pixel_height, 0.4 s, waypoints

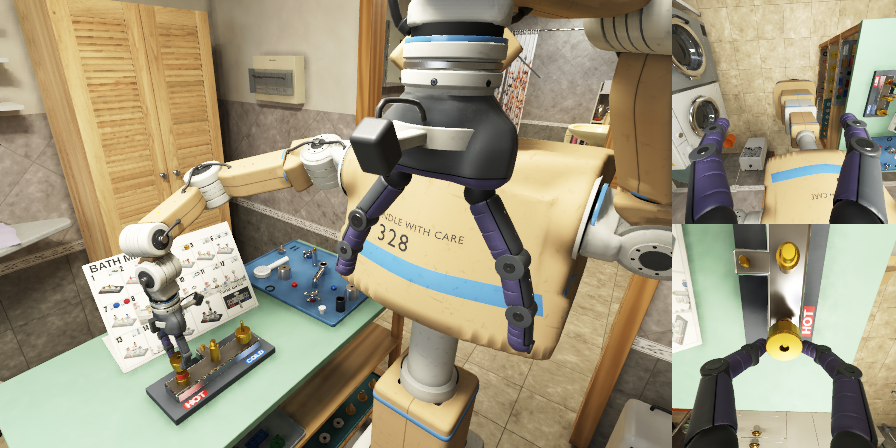R -360 637 658, 0 100 0, 78 0 -63, 35, tips 0 -26 146, 0 25 146. L 69 164 243, -1 100 -1, -78 0 63, 126, tips 0 75 146, 0 -74 147. Base. Camera 759, 0 40 91, 100 -1 0

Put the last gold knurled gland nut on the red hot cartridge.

R177361113500500500485t500513496i500481494 L420290594 B500500500
